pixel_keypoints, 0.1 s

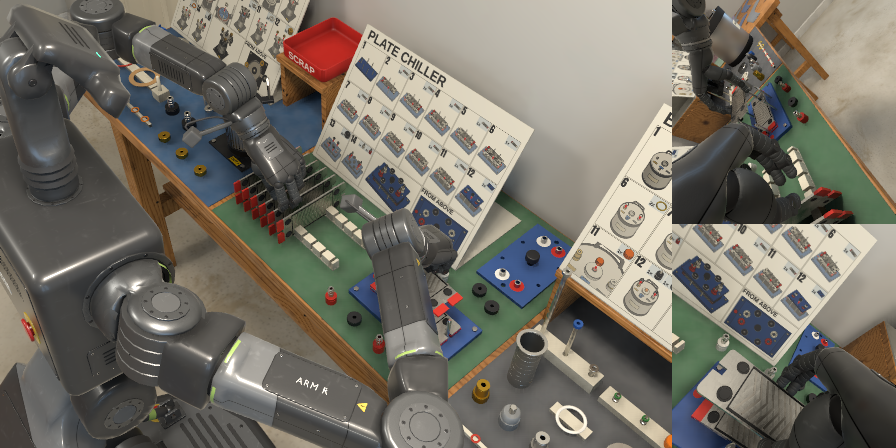R 135 80 1257, -5 63 77, 72 -52 47, 55, tips 16 10 124, 24 80 125, 7 80 126, -10 42 56, -22 41 51. L -102 -46 1356, 11 59 80, -66 -56 50, 14, tips 15 -32 124, 24 -61 125, 6 -61 125, -9 -40 66, -21 -39 59. Base. Camera 1103, 0 -67 -75

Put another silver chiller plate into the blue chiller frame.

R585516513568599513592568506t499511499i499494499m500494499r500500500l500501500 L433412515440470513449482515t500500500i500500500m500500500r500500499l500500500 B500500500
